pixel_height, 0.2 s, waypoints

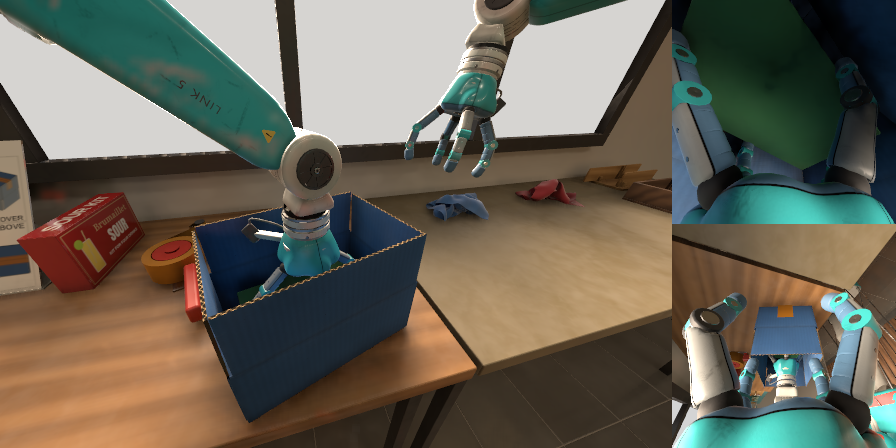R 185 101 389, -22 97 -13, -24 -18 -95, 100, tips 0 -57 123, 57 0 123, 0 56 123, -57 0 123. L -38 279 250, 0 100 0, -50 0 86, 124, tips 0 70 124, 98 0 107, 0 -67 124, -97 0 107. Base. Head -16 30. Camera 346, 0 50 86, 100 0 0

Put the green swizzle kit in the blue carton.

R442160245500500500501t500499500i501500500m500500500r500500500 L312297063500500500485t500458502i500500500m500560493r499500500 B500500500
